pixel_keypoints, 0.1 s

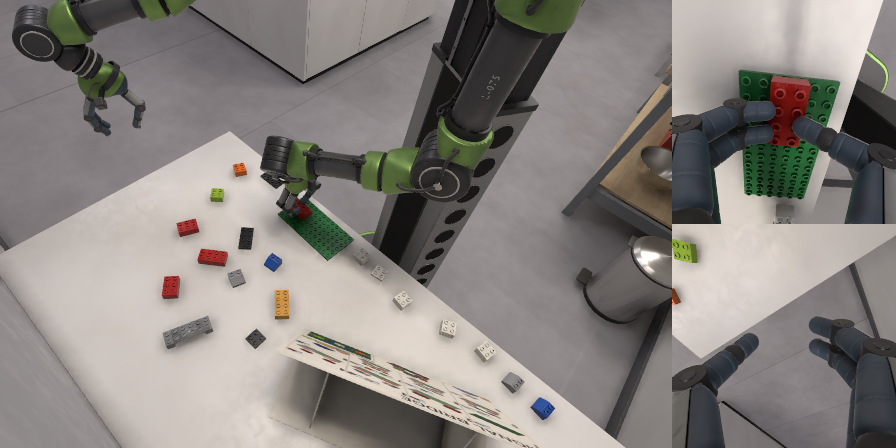R -497 -230 940, -10 59 80, -94 22 -27, 46, tips 0 -33 146, 12 31 146, -12 31 146. L -98 -46 1075, -13 59 79, 69 -53 50, 14, tips 0 16 129, 12 -15 131, -12 -16 131. Base. Camera 1629, 11 -60 -80

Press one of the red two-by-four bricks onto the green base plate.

Rt500500499i500500500m500500500 L465428504465472500459477507t500490495i500506497m500507497 B500500500
